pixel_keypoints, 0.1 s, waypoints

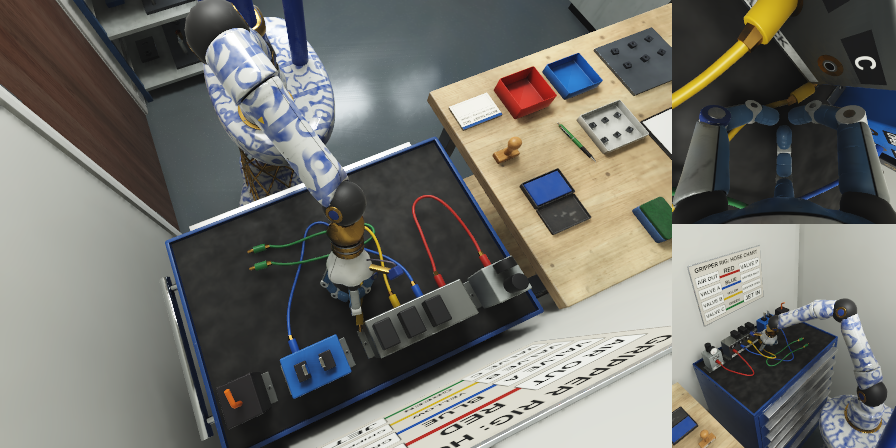R 35 162 770, 9 78 62, -79 43 -43, 14, tips 0 -15 131, 12 7 133, -14 8 132. Base. Camera 786, -1 -35 -94

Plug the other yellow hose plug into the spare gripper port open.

R511555506520611503509622507t500501501i497499500m503499501 B500500499
